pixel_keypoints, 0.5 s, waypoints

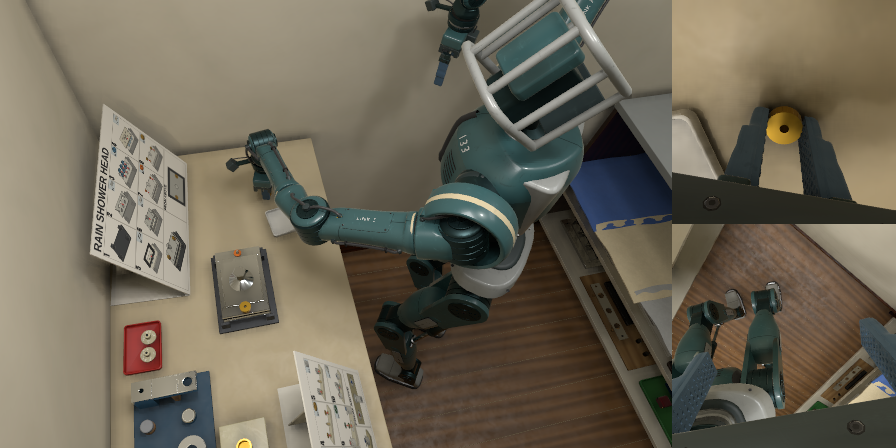R 279 -396 1253, -6 52 85, 46 -75 48, 110. L -196 -94 1422, -6 51 86, 7 -85 52, 25. Base. Camera 1195, 6 -52 -85

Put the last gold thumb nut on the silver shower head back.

R623202500 L423415469426446470427462473 B500500500
